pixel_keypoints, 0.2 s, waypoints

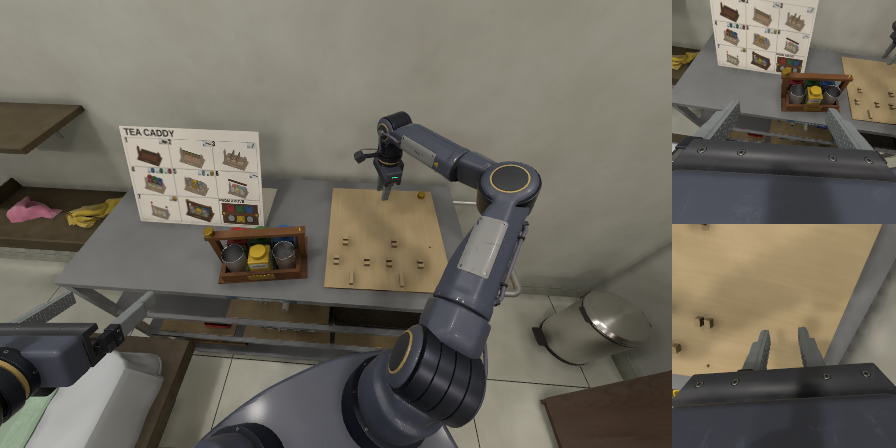R 149 -102 853, 0 64 77, -22 -75 62, 35. L -333 112 386, 0 -32 95, 100 0 0, 110. Base. Camera 692, 0 -63 -77

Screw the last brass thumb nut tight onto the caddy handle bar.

R567402527565455526555439521 L176718501 B500499500
